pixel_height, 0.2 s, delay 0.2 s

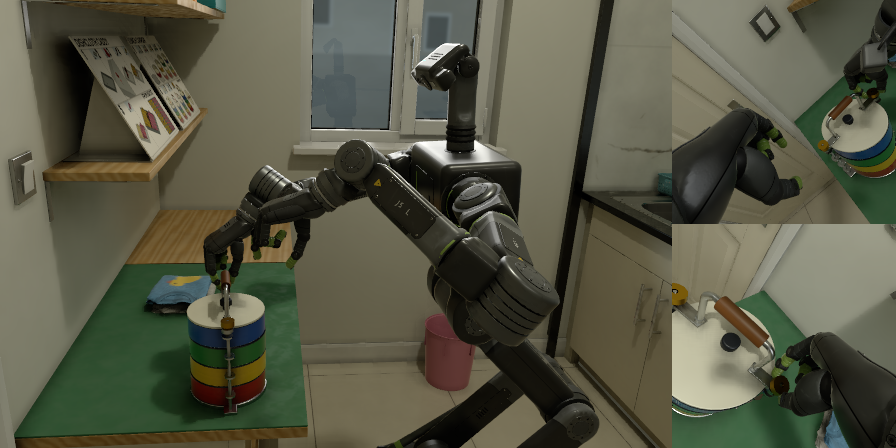R -220 498 1119, 0 100 0, -93 0 -36, 4, tips 3 33 125, 26 59 125, 7 45 70, -10 42 62, -22 41 56. L -95 360 915, -21 98 2, 97 21 -9, 26, tips 15 -18 124, 15 -75 125, 6 -44 74, -10 -40 66, -21 -39 60. Base. Camera 700, 1 31 95, 100 -3 0

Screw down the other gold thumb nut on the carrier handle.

R224280202500500500496t514508497i491493497m500500500l500500500 L273256340500500500499t500500500i500499500m500500499l500500500
